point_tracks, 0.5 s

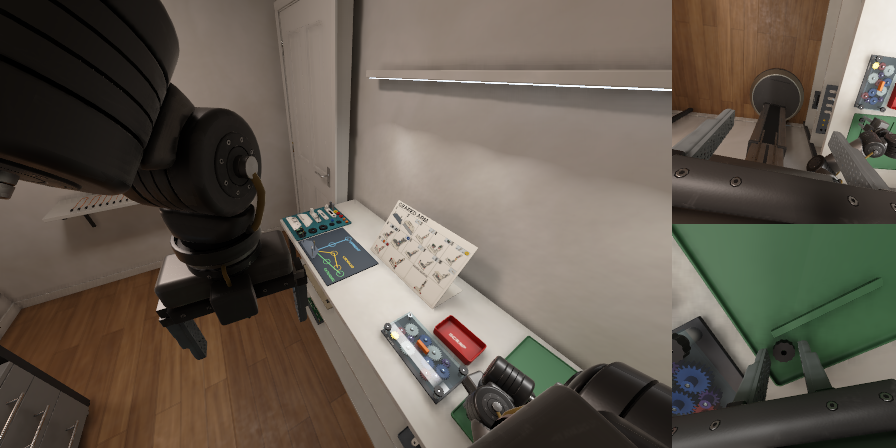R 376 517 611, 0 83 56, 29 54 -79, 34. L -102 127 278, 0 83 56, 92 -22 32, 110. Base. Head -23 34. Camera 799, 0 -82 -57
0: (490.4, 395.5, 0.543)
1: (465.7, 401.2, 0.632)
2: (480.9, 425.0, 0.589)
10: (225.9, 253.2, 0.210)
11: (303.1, 307.7, 0.299)
12: (193.7, 346.5, 0.257)
base: (0.000, 0.000, 0.000)
head: (-0.399, 0.601)

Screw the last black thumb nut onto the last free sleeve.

0: (491.3, 397.8, 0.541)
1: (466.4, 403.2, 0.630)
2: (481.7, 427.2, 0.588)
10: (225.8, 253.2, 0.210)
11: (303.1, 307.7, 0.299)
12: (193.6, 346.5, 0.257)
